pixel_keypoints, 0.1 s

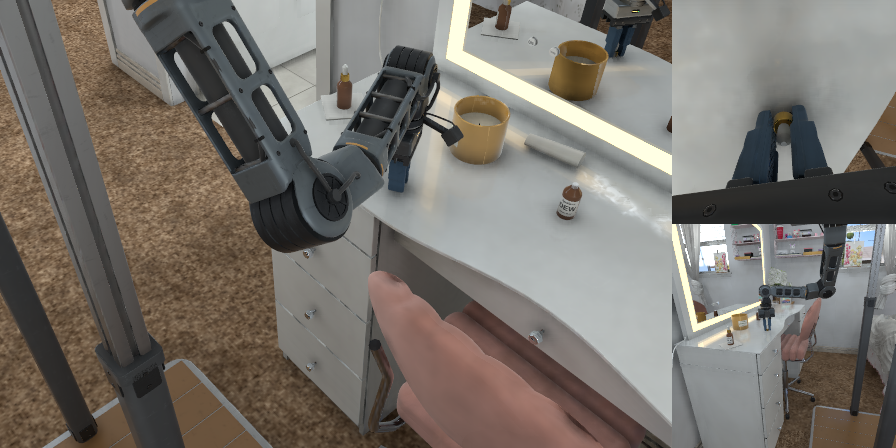R 113 -79 1207, -1 72 69, -32 65 -69, 17. Camera 1097, 2 -72 -69

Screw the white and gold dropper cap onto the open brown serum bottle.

R568347495564421493559437497
